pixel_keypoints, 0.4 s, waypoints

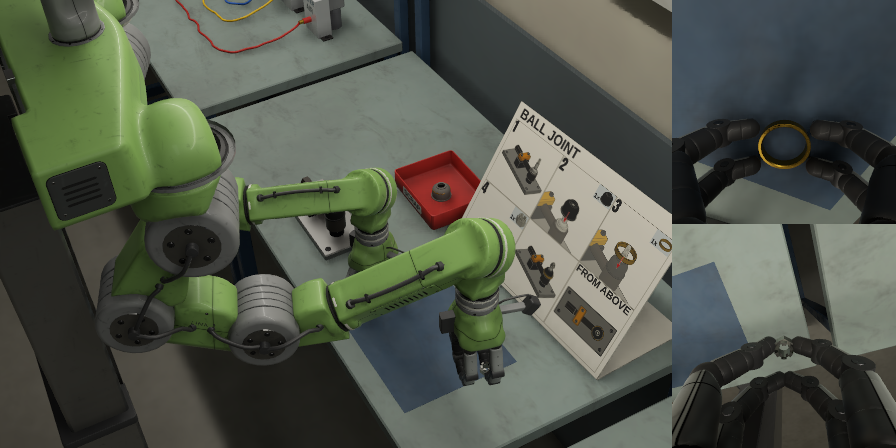R 208 217 1379, 8 74 67, 18 65 -74, 11, tips 19 -13 146, 18 14 146, -18 5 145, -18 -5 145. L 76 132 1732, 8 74 67, -63 56 -54, 40, tips 19 29 131, 18 -28 130, -18 -28 130, -18 28 130. Base. Camera 1260, -8 -74 -67

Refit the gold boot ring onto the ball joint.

R638635500635707497639723503t499515493i501476488m500478488r500520488 L536534500531614502547592498t500494500i500506500m500506500r500493500 B500500500
